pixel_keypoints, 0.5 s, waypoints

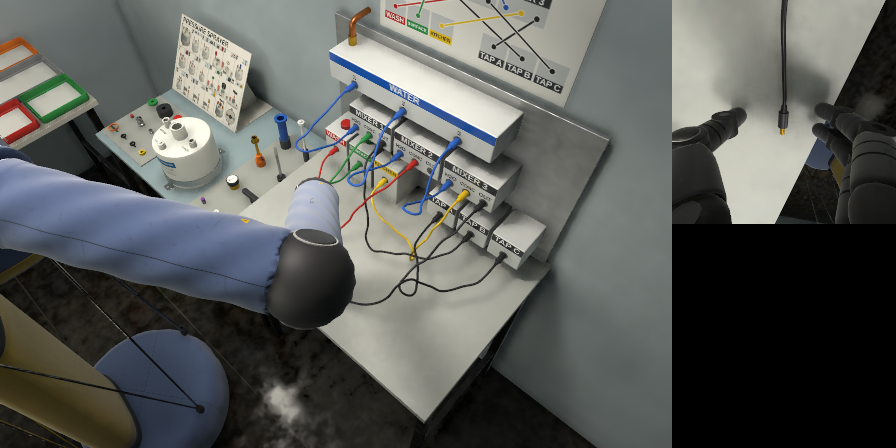R -50 159 1286, 6 60 80, -51 71 -49, 89, tips 0 -61 177, 15 49 178, -15 51 178. Base. Camera 1961, -6 -60 -80

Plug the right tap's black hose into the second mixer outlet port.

R476551500487573492474603508t500520490i500477482m500477481
